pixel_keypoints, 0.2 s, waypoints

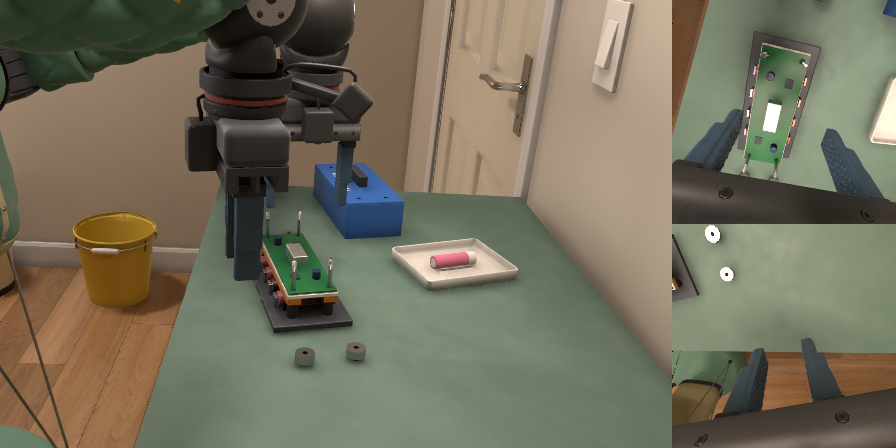R -78 25 597, -7 93 37, 28 38 -88, 33. L -37 -35 863, -7 92 38, 96 -4 28, 76. Camera 416, 7 -92 -38

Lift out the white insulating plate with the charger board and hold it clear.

R409332500 L467349492501493492423498491
